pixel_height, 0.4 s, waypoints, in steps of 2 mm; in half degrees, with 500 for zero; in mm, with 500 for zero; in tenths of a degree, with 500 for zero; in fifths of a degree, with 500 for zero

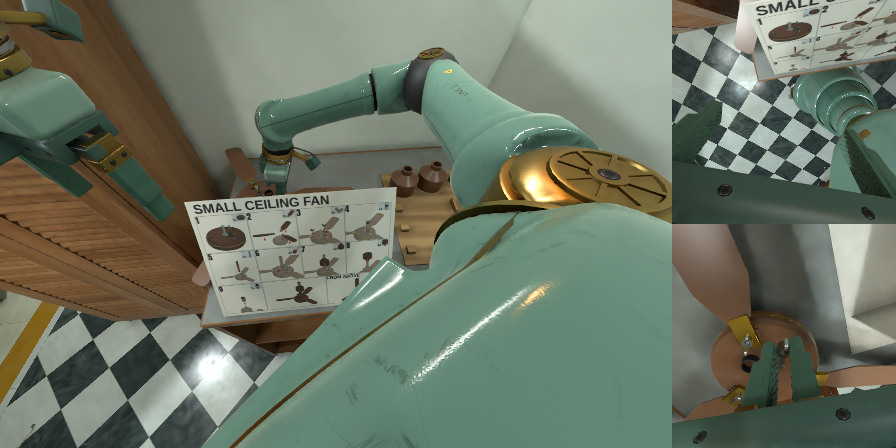R -151 453 431, -15 99 1, -2 0 -100, 12. L -248 186 173, 0 100 0, 96 0 -29, 110. Base. Head -46 54. Camera 1394, 0 81 58, 100 0 0

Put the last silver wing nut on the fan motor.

R280191471500500500488 L115194604 B541555501
